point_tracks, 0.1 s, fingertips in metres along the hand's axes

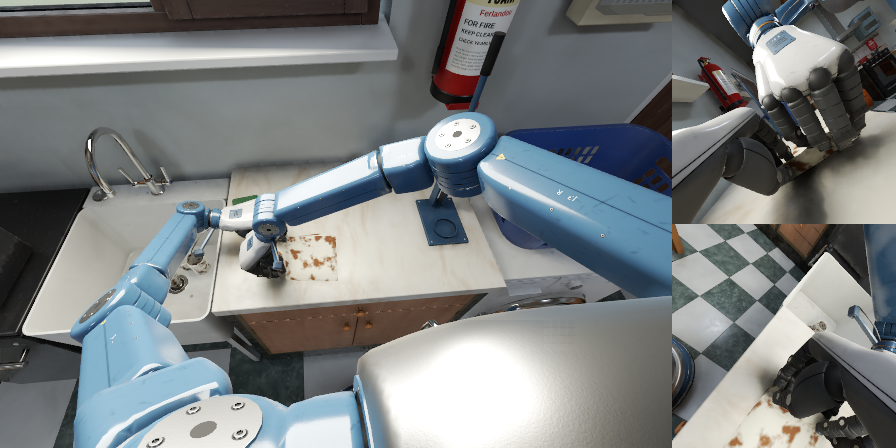R -182 144 931, 36 46 81, -93 28 25, 0, tips 21 54 177, 31 76 178, 5 74 178, -18 70 173, -39 73 155. L -188 43 1004, 63 40 66, -77 42 48, 0, tips 22 -53 177, 32 -75 179, 5 -73 180, -18 -70 173, -39 -73 155. Camera 1791, 0 -57 -82
0: (254.2, 255.1, 0.833)
1: (279.3, 268.7, 0.929)
2: (273.6, 270.2, 0.934)
3 thumb: (0.021, 0.054, 0.177)
4 index: (0.031, 0.076, 0.178)
5 middle: (0.005, 0.074, 0.178)
6 ring: (-0.018, 0.070, 0.173)
7 little: (-0.039, 0.073, 0.155)
10: (249.4, 221.4, 0.924)
11: (276.8, 237.1, 1.009)
12: (280.9, 234.7, 0.999)
13 thumb: (0.022, -0.053, 0.177)
14 index: (0.032, -0.075, 0.179)
15 middle: (0.005, -0.073, 0.180)
16 ring: (-0.018, -0.070, 0.173)
17 little: (-0.039, -0.073, 0.155)

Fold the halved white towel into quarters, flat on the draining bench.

0: (263.3, 250.5, 0.817)
1: (286.5, 265.0, 0.914)
2: (280.6, 266.5, 0.918)
3 thumb: (0.026, 0.095, 0.159)
4 index: (0.028, 0.056, 0.169)
5 middle: (0.006, 0.062, 0.172)
6 ring: (-0.018, 0.070, 0.172)
10: (257.8, 215.9, 0.905)
11: (283.2, 233.1, 0.993)
12: (287.6, 230.8, 0.984)
13 thumb: (0.026, -0.094, 0.158)
14 index: (0.028, -0.052, 0.169)
15 middle: (0.007, -0.059, 0.172)
17 little: (-0.039, -0.074, 0.155)
